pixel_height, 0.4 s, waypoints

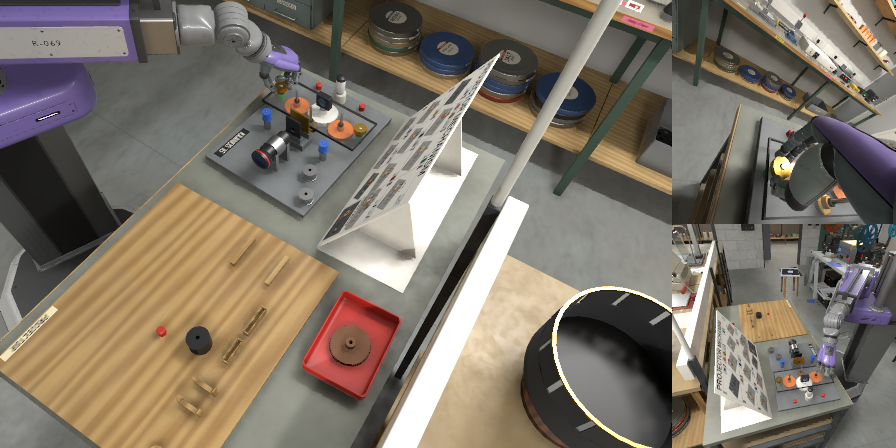R -81 782 914, -2 100 0, 85 1 52, 21, tips 13 30 121, 24 65 122, 7 67 123, -8 30 74, -17 31 65. Base. Camera 842, 5 83 56, 100 -6 0

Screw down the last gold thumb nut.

R280084060499567498501t501499500i500501500m499500500r500500501l500500501 B500500500
